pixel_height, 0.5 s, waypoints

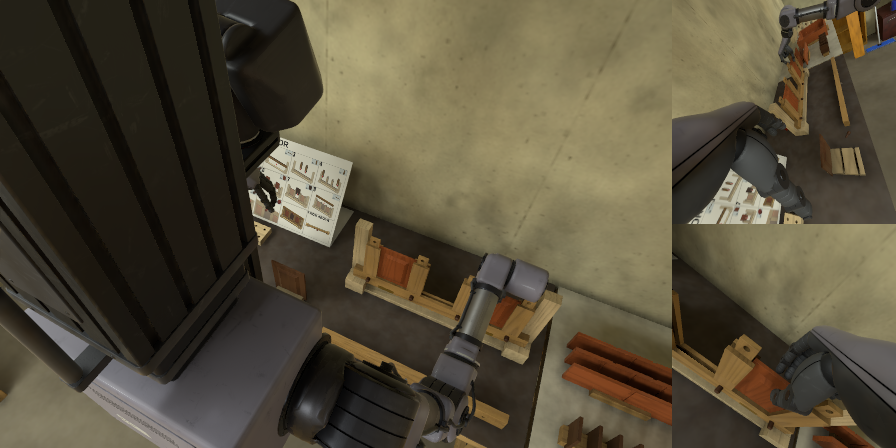R 437 928 601, -2 100 -3, 40 3 92, 23, tips 14 28 124, 22 65 125, 5 65 125, -11 40 66, -27 37 59. L -200 767 743, -1 100 0, -100 -1 -5, 96, tips 15 12 123, 26 -105 124, 5 -106 125, -16 -106 122, -40 -102 103. Base. Camera 1141, 2 74 67, 100 -2 0

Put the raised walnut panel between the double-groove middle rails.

R495290246t500500500i500500500m500500500r500500500l499500500 L247205374500501500500 B500500500
